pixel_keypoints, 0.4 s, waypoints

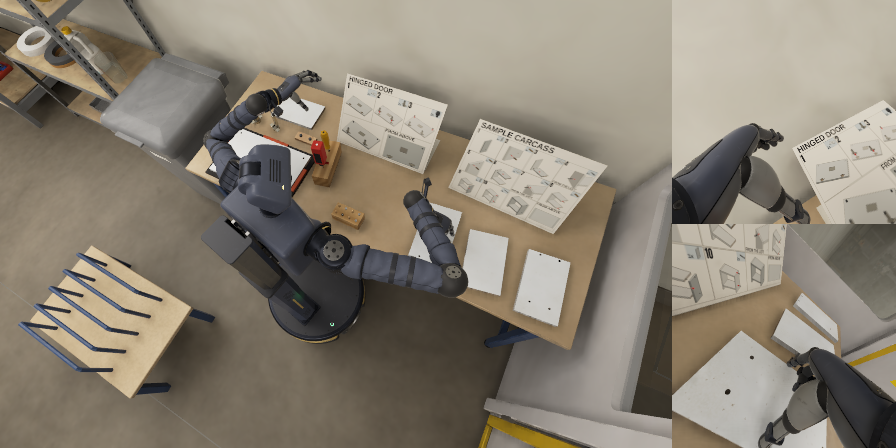R 387 20 1304, 11 40 91, 92 31 -25, 71, tips 15 -12 123, 15 106 124, 6 44 74, -10 40 66, -22 38 60. L -91 -493 1291, 70 3 71, -41 84 37, 96, tips 15 12 123, 21 -106 124, 4 -106 125, -13 -107 122, -28 -104 102. Base. Camera 1282, -11 -40 -91

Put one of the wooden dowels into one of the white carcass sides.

R607477462589493465613504465t500500500i500500500m500500500r500500500l500500500
